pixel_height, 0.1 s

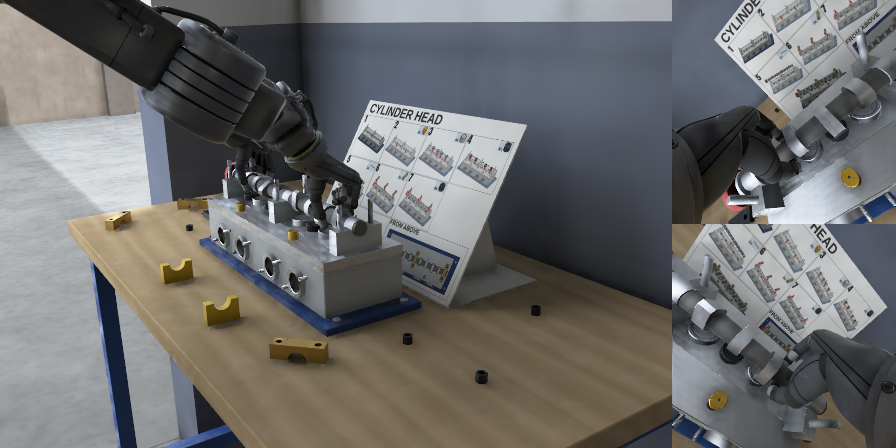R -10 311 1012, 0 100 0, 85 0 53, 16, tips 12 19 104, 13 57 105, 5 37 55, -8 36 48, -18 34 44. L -159 311 1255, 0 100 0, -85 0 -53, 16, tips 13 -18 105, 13 -57 106, 6 -37 54, -9 -35 48, -18 -35 44. Base. Camera 442, -1 30 95, 100 3 0

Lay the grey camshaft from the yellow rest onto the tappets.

R335219131500500500512t500492500i500510500m500500507r500499504l500499503 L256184131500500500513t500508500i500490500m500500505r500501505l501501503 B500500500
